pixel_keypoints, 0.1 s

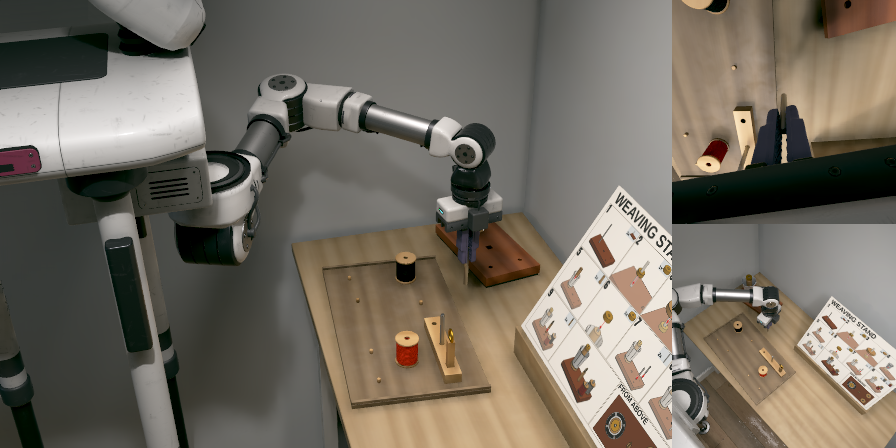R 243 57 1624, 3 86 51, 94 -20 27, 7. Base. Camera 1857, -4 -86 -51

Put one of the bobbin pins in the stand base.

R648445521640530521650526520 B500500500
